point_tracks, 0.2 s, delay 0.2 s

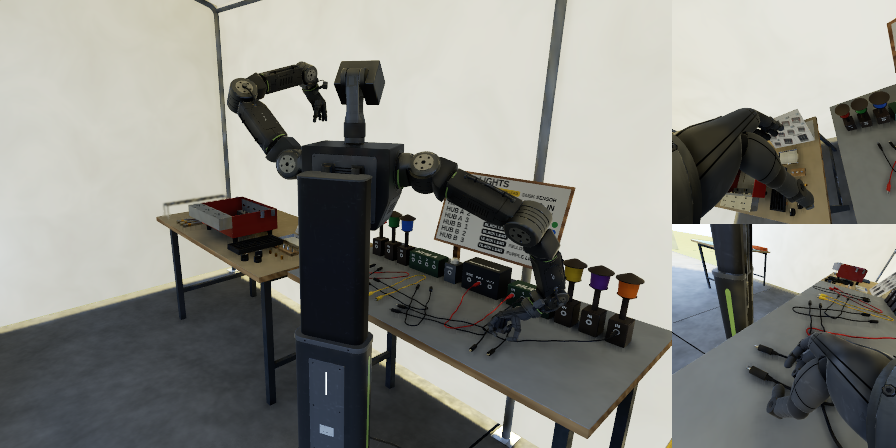R 496 347 1352, -33 94 -11, -75 -19 64, 15, tips 14 20 91, 14 59 91, 5 37 63, -8 34 56, -18 33 50. L -65 -420 1809, 0 96 28, -38 26 -89, 81, tips 13 10 103, 18 -89 104, 3 -90 105, -11 -90 102, -24 -88 86. Base. Camera 1570, 0 -96 -28
0: (511.6, 300.2, 1.365)
1: (505.9, 340.5, 1.341)
2: (494.4, 336.4, 1.363)
3: (0.014, 0.020, 0.091)
4: (0.014, 0.059, 0.091)
5: (0.005, 0.037, 0.063)
6: (-0.008, 0.034, 0.056)
7: (-0.018, 0.033, 0.050)
10: (318.5, 87.3, 1.776)
11: (313.5, 119.2, 1.765)
12: (323.8, 117.9, 1.854)
13: (0.013, 0.010, 0.103)
14: (0.018, -0.089, 0.104)
15: (0.003, -0.090, 0.105)
16: (-0.011, -0.090, 0.102)
17: (-0.024, -0.088, 0.086)
base: (0.000, 0.000, 0.000)

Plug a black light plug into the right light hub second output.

0: (509.4, 301.8, 1.361)
1: (503.3, 342.1, 1.337)
2: (491.8, 337.9, 1.360)
7: (-0.018, 0.033, 0.049)
10: (318.5, 87.3, 1.776)
11: (313.6, 119.2, 1.765)
12: (323.9, 117.8, 1.854)
